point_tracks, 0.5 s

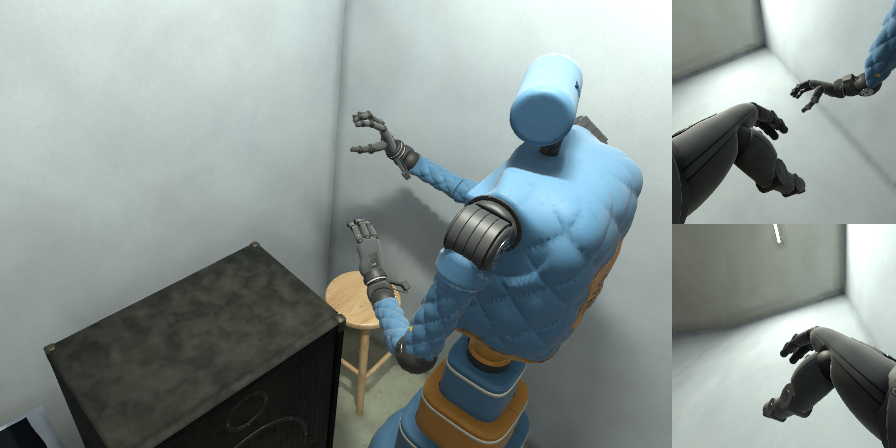R 63 -264 1707, -97 5 -23, 10 -78 -62, 72, tips 17 2 124, 28 91 125, 6 91 125, -17 92 121. L 71 37 1666, -37 -40 84, 3 90 44, 72, tips 17 -2 124, 28 -91 125, 6 -91 125, -17 -92 121. Camera 2036, 6 -78 -63
0: (394.1, 134.2, 1.734)
1: (354.2, 148.2, 1.735)
2: (358.0, 121.1, 1.679)
3: (0.017, 0.002, 0.124)
4: (0.028, 0.091, 0.125)
5: (0.006, 0.091, 0.125)
6: (-0.017, 0.092, 0.121)
10: (377.0, 253.8, 1.565)
11: (359.6, 249.4, 1.686)
12: (359.2, 221.4, 1.646)
13: (0.017, -0.002, 0.124)
14: (0.028, -0.091, 0.125)
15: (0.006, -0.091, 0.125)
16: (-0.017, -0.092, 0.121)

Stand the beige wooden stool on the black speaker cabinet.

0: (392.5, 146.0, 1.761)
1: (353.2, 159.7, 1.762)
2: (357.0, 133.3, 1.705)
3: (0.017, 0.002, 0.123)
4: (0.027, 0.091, 0.124)
5: (0.006, 0.092, 0.125)
10: (375.6, 264.8, 1.591)
11: (358.6, 259.7, 1.712)
12: (358.2, 232.4, 1.672)
14: (0.028, -0.090, 0.125)
